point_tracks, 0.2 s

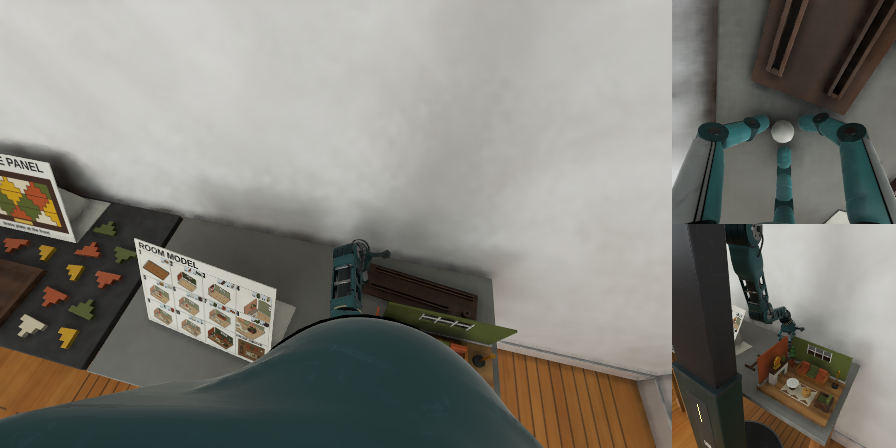R 63 161 976, 0 55 83, -47 73 -49, 42, tips 0 -29 152, 25 14 152, -26 15 152. Base. Camera 922, 0 -55 -83
0: (355.6, 254.1, 0.876)
1: (357.3, 263.1, 0.991)
2: (349.4, 278.0, 0.961)
3: (0.000, -0.029, 0.152)
4: (0.025, 0.014, 0.152)
5: (-0.026, 0.015, 0.152)
base: (0.000, 0.000, 0.000)

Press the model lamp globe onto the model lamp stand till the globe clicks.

0: (355.6, 254.2, 0.876)
1: (357.3, 263.1, 0.991)
2: (349.4, 278.0, 0.961)
4: (0.025, 0.015, 0.152)
